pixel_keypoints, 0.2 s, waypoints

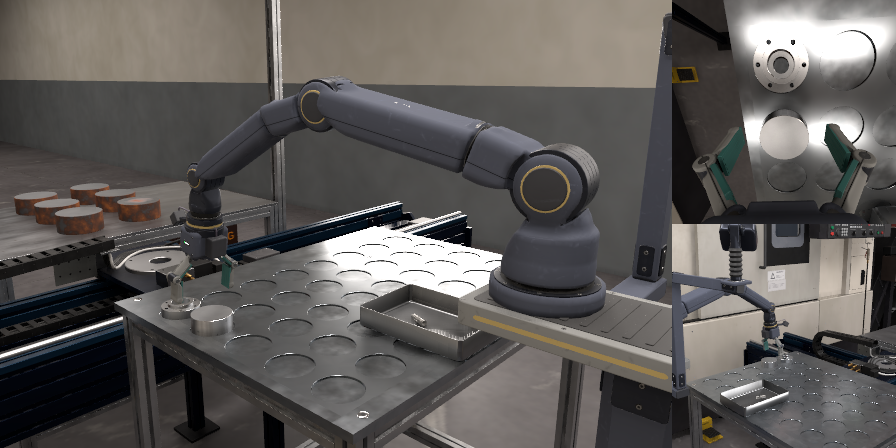R -247 129 1095, -10 93 35, 70 -18 69, 96. Camera 456, -1 -97 -25

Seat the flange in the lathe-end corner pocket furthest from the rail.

R360509516326603524379579524
